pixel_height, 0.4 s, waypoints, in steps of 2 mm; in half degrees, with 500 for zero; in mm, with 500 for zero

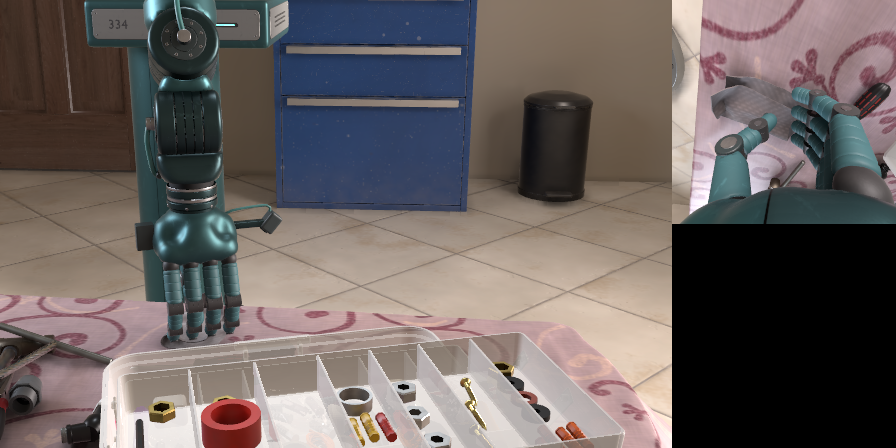R -171 438 962, 0 100 -2, 34 -2 -94, 17, tips 0 -19 144, 35 17 147, 12 17 146, -12 17 147, -35 17 147. Camera 886, 0 31 95, 100 0 0

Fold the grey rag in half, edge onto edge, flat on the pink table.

R198326218500500500501t500499500i500500500m500500500r500500500l500500500
